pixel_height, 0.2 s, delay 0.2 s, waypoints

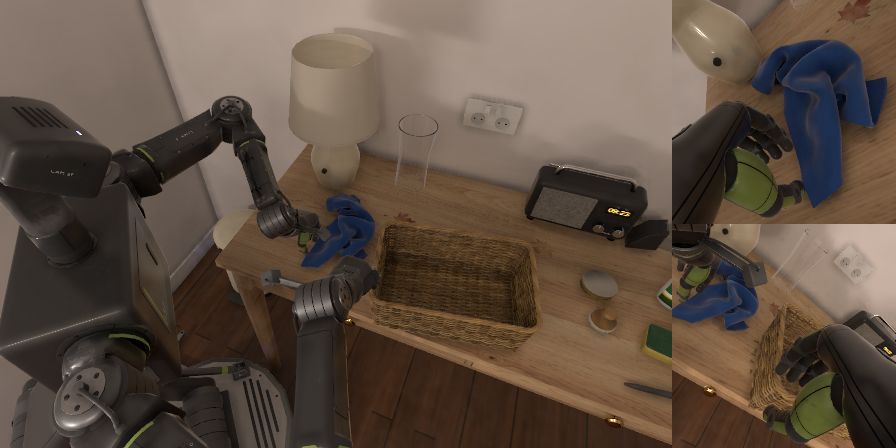R 8 671 436, 7 99 15, 39 -16 91, 34, tips 15 22 124, 21 71 125, 4 71 125, -13 72 121, -28 74 109. L -90 804 675, 0 100 2, -36 1 -93, 32, tips 15 -23 124, 21 -71 126, 4 -70 125, -13 -71 122, -28 -73 109. Camera 863, -2 73 68, 100 3 0

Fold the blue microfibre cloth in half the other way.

R348293192500500500501t500500500i500500500m500501500r500500500l500500500 L311247052500500499499t500499500i500500500m500501501r500501500l500500500
